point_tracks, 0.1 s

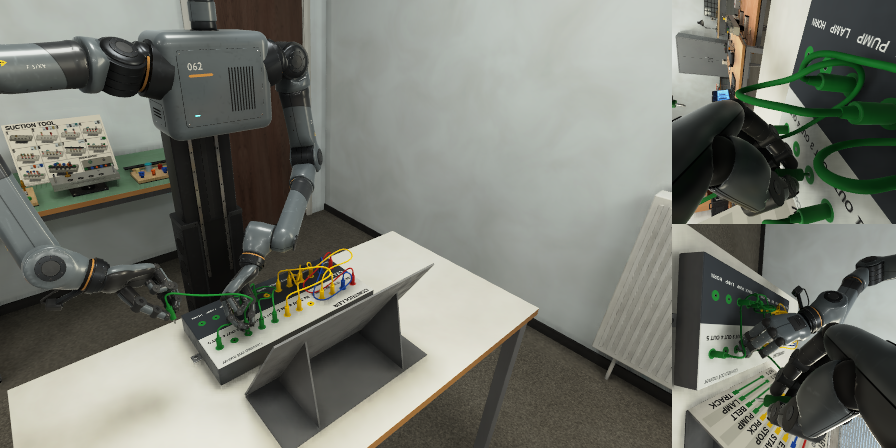R -341 174 813, 69 71 13, 28 -44 85, 5, tips 17 35 123, 24 57 125, 6 57 125, -14 43 56. L -219 243 988, 37 92 -10, 80 -27 54, 2, tips 16 -38 123, 25 -59 125, 6 -53 124, -14 -43 57. Base. Camera 763, 2 -89 -46
0: (121.1, 267.8, 0.798)
1: (162.4, 312.8, 0.802)
2: (170.4, 305.1, 0.824)
3: (0.017, 0.035, 0.123)
4: (0.024, 0.057, 0.125)
5: (0.006, 0.057, 0.125)
6: (-0.014, 0.043, 0.056)
10: (228.7, 276.1, 1.000)
11: (249.7, 320.0, 0.994)
12: (241.6, 323.5, 0.982)
13: (0.016, -0.038, 0.123)
14: (0.025, -0.059, 0.125)
15: (0.006, -0.053, 0.124)
16: (-0.014, -0.043, 0.057)
base: (0.000, 0.000, 0.000)

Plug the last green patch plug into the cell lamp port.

0: (121.2, 267.8, 0.797)
1: (163.3, 312.0, 0.805)
2: (169.6, 305.9, 0.822)
3: (0.018, 0.044, 0.120)
4: (0.024, 0.053, 0.123)
5: (0.006, 0.051, 0.122)
6: (-0.013, 0.043, 0.056)
10: (229.0, 277.5, 1.001)
11: (249.8, 321.6, 0.995)
12: (242.3, 324.8, 0.984)
13: (0.020, -0.062, 0.112)
14: (0.023, -0.043, 0.119)
15: (0.006, -0.041, 0.118)
16: (-0.013, -0.043, 0.057)
